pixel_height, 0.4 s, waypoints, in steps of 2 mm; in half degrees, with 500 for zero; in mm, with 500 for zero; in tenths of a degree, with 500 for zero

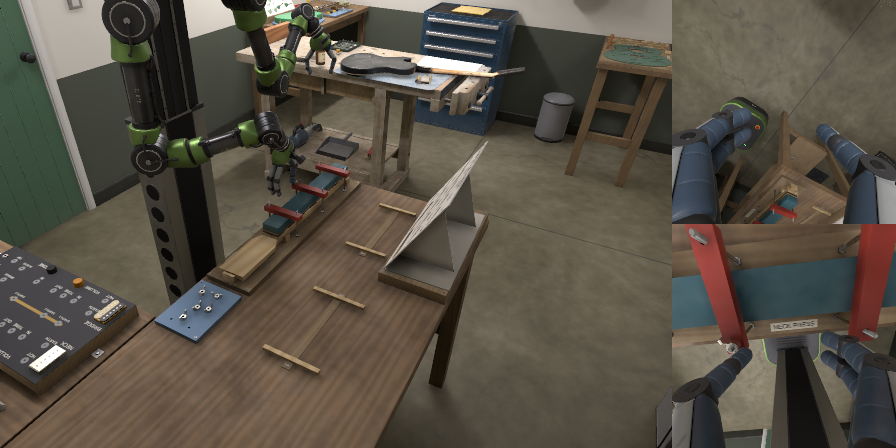R -155 803 1376, 0 100 -1, -49 -1 -87, 75, tips 0 -44 146, 12 48 147, -12 48 147. L -55 640 2073, 0 100 0, 100 0 2, 71, tips 0 45 145, 12 -43 146, -12 -44 146. Base. Camera 1787, 1 57 82, 100 -2 0

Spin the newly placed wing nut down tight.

R283182492500499500506t500494500i500499499m500500500 L319069574t500501499i500500500m500500500 B500500500
